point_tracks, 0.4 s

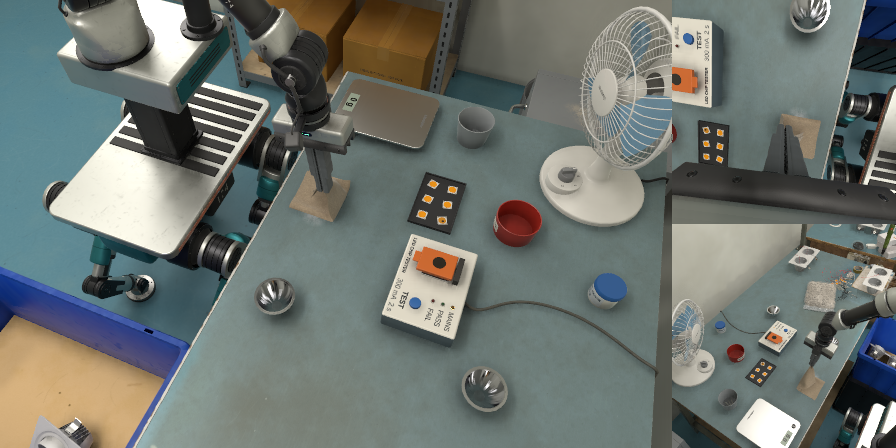R -22 -75 994, 11 59 80, -92 -24 31, 2. Camera 890, -1 -56 -83
0: (314.2, 137.0, 0.898)
1: (328.7, 184.2, 0.991)
2: (318.1, 181.7, 0.997)

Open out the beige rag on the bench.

0: (328.5, 129.9, 0.898)
1: (338.4, 177.1, 0.993)
2: (328.6, 174.5, 0.998)
